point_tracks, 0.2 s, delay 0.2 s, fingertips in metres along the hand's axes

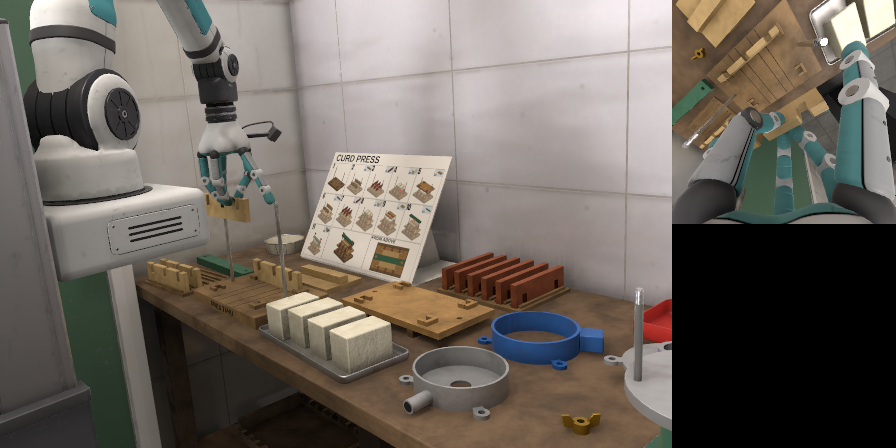R -207 -52 1192, 8 97 21, -78 19 -59, 8, tips 0 -12 146, 94 -30 143, 6 10 146, -7 10 145, -89 -29 145. Base. Camera 423, -9 -97 -21
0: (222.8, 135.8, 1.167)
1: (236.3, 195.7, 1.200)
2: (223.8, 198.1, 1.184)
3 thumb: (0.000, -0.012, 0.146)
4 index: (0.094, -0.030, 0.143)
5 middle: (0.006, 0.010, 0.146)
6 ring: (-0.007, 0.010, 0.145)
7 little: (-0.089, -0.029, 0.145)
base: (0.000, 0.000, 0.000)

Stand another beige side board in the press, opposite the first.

0: (226.9, 170.1, 1.178)
1: (238.5, 228.9, 1.209)
2: (229.6, 230.9, 1.197)
3 thumb: (0.000, 0.008, 0.133)
4 index: (0.095, -0.031, 0.143)
5 middle: (0.000, -0.006, 0.136)
6 ring: (-0.001, -0.006, 0.135)
7 little: (-0.089, -0.029, 0.146)
